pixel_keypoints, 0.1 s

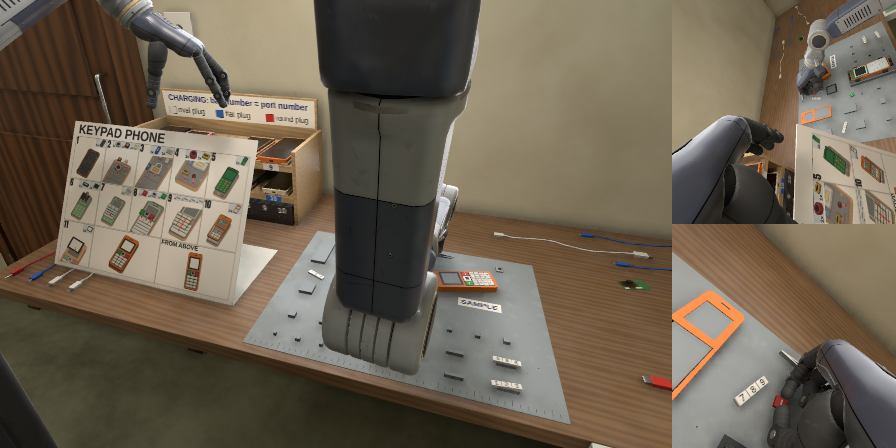R 164 89 806, -1 87 50, 25 -48 84, 1, tips 18 34 106, 18 57 108, 6 44 67, -10 40 60, -21 40 54. L -254 -211 656, 0 87 49, -99 7 -12, 96, tips 15 12 123, 21 -106 124, 4 -106 125, -13 -107 122, -28 -104 102. Base. Camera 1294, 1 -87 -49

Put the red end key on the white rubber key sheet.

R583483496576561499577555493t501505498i501496498m500500498r500501498l500501499 L338197500317317500386314500 B500500500
